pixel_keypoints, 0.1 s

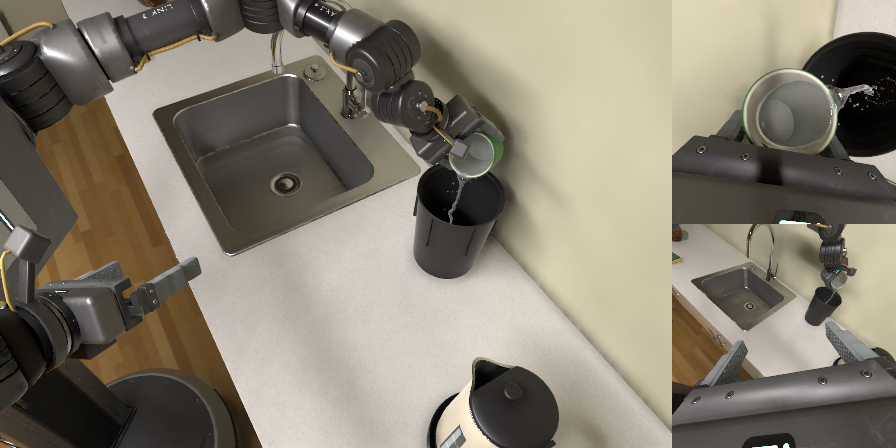R -211 53 593, 40 -32 86, 89 -7 -45, 110. L 251 -130 933, 72 27 64, -65 58 49, 77. Camera 1846, -1 -60 -80

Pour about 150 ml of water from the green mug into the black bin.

R221644499 L596359502622408502659363498
